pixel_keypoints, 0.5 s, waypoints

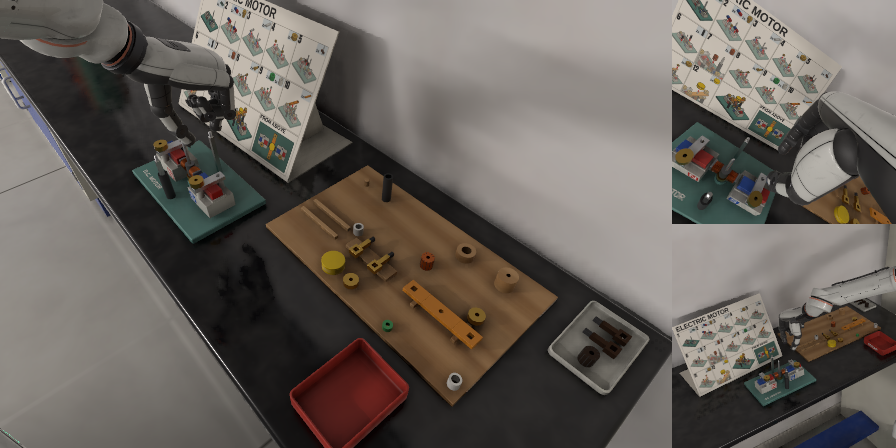R -228 -162 753, -1 62 79, 72 -54 44, 16, tips 21 40 177, 22 93 179, 9 62 104, -14 56 92, -30 57 83. Base. Camera 606, -1 -69 -73

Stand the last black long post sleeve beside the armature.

R479258492474360493485347493t500500500i500500500m500500501r500500502l500499502 B500500500
